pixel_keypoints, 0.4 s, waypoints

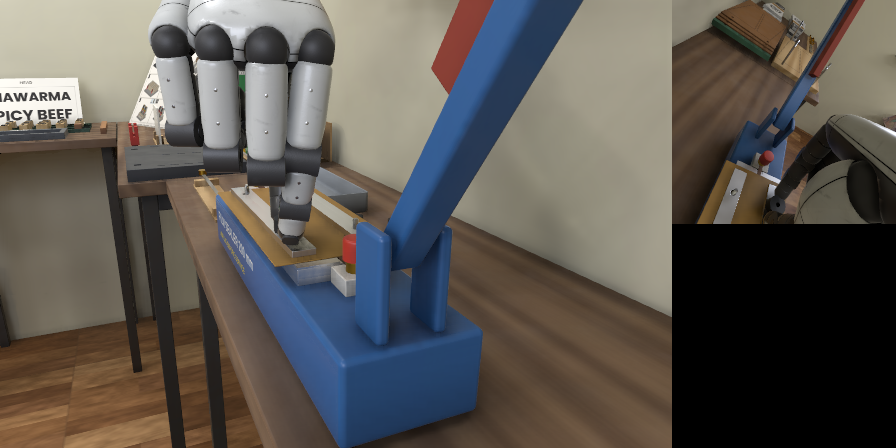R -36 -11 370, 0 95 31, 21 30 -93, 5, tips 22 47 176, 22 85 178, 9 61 101, -14 57 90, -30 56 81. Base. Camera 205, 0 -95 -31

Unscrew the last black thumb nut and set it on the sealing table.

R447216501445472491457481509t501509497i502491497m500500493r500501494l500502495 B500500500
